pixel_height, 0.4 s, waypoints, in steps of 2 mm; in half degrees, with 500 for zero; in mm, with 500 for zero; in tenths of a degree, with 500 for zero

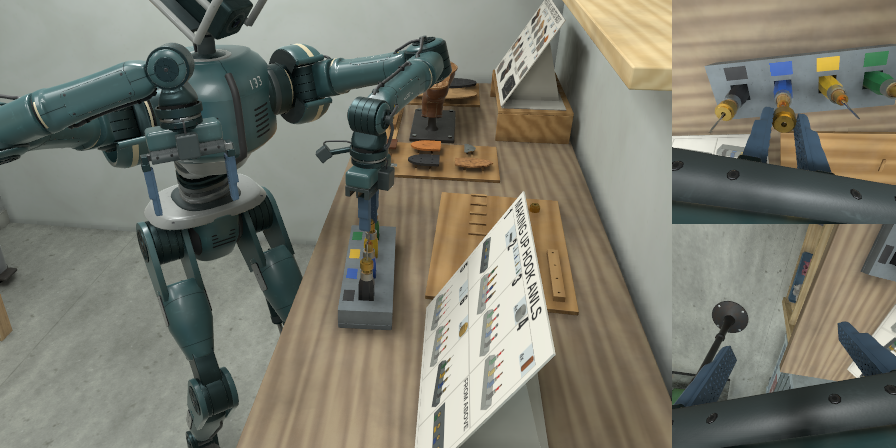R -230 450 901, 8 99 -12, 94 -4 34, 110. L 50 582 1061, 0 100 0, 42 0 91, 24. Base. Camera 1565, -1 48 87, 100 2 0

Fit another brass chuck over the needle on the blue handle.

R196198557 L369231480499500507489 B500500500
